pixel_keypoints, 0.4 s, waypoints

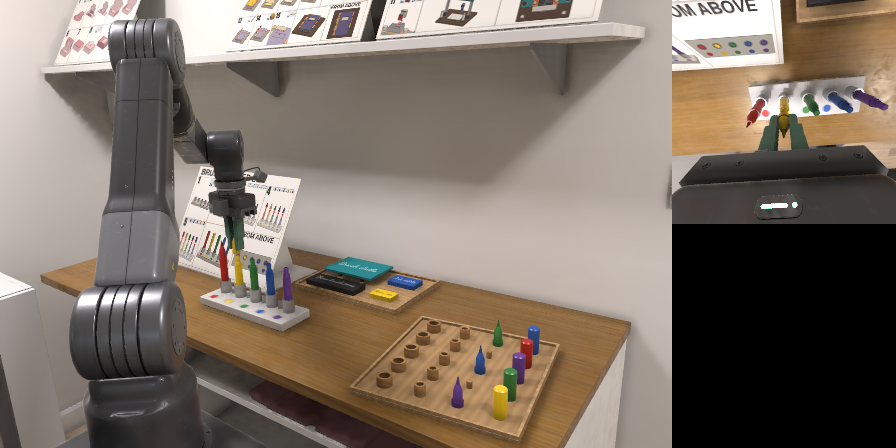R -231 46 1274, 4 96 27, 78 14 -61, 14. Base. Camera 529, -4 -96 -27

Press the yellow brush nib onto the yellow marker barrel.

R395456500397529497403532503 B500500500
